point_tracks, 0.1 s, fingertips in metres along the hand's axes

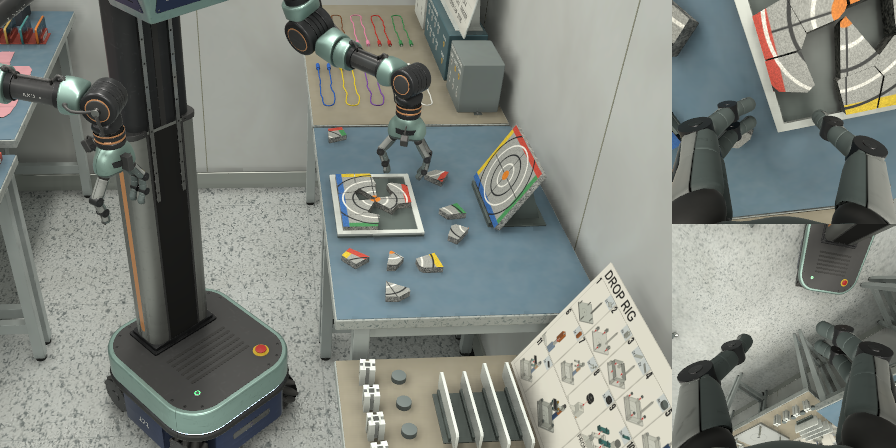R -429 -36 1634, -2 80 60, 54 -50 68, 70, tips 0 -44 146, 12 43 147, -12 43 147. L 165 -133 1991, -3 83 56, -98 -14 16, 63, tips 0 40 146, 12 -39 147, -12 -39 147. Base. Camera 1111, 4 -81 -59
0: (112.0, 153.8, 1.562)
1: (104.2, 215.8, 1.603)
2: (136.5, 194.1, 1.664)
3 thumb: (0.000, -0.044, 0.146)
4 index: (0.012, 0.043, 0.147)
5 middle: (-0.012, 0.043, 0.147)
10: (406.3, 124.5, 1.924)
11: (385.8, 166.4, 1.998)
12: (419.3, 170.8, 1.985)
13 thumb: (0.000, 0.040, 0.146)
14 index: (0.012, -0.039, 0.147)
15 middle: (-0.012, -0.039, 0.147)
base: (0.000, 0.000, 0.000)

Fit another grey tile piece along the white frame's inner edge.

0: (112.1, 153.8, 1.562)
1: (104.0, 215.8, 1.603)
2: (136.5, 194.1, 1.665)
10: (428.2, 121.6, 1.944)
11: (407.5, 161.7, 2.023)
12: (440.1, 168.3, 2.001)
13 thumb: (0.000, 0.041, 0.146)
14 index: (0.012, -0.039, 0.146)
15 middle: (-0.012, -0.040, 0.147)
